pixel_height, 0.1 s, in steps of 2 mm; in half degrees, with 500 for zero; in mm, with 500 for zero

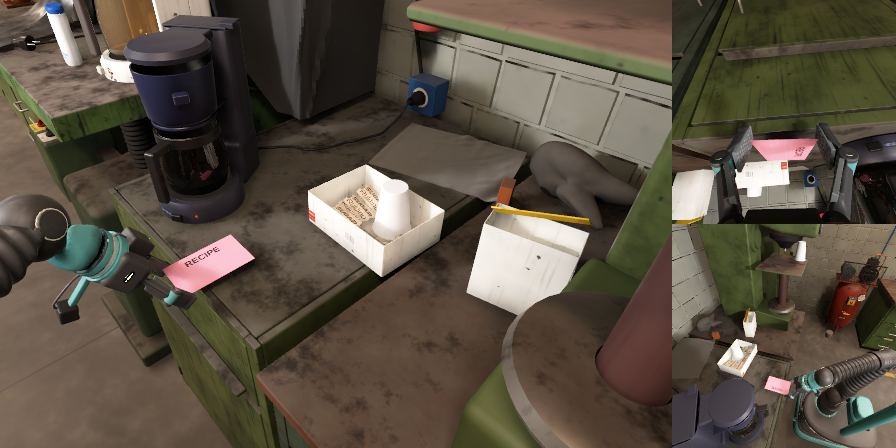R -257 509 487, 40 82 41, -66 -5 75, 75. Camera 1306, -1 62 78, 100 1 0

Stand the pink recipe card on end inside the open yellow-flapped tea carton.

R178270412515507508494
